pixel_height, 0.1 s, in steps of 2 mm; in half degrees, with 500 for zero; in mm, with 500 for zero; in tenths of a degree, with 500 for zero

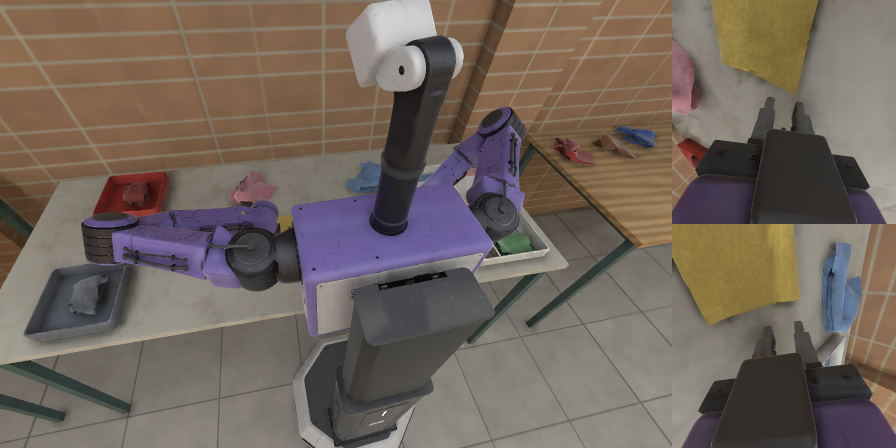R 199 830 763, -14 72 68, -15 -70 70, 30. L -207 826 630, -14 93 35, 18 37 -91, 27. Base. Camera 1667, 2 76 65, 100 -3 0

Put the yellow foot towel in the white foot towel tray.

R383211423489507502504 L261237427491500496500 B500500500
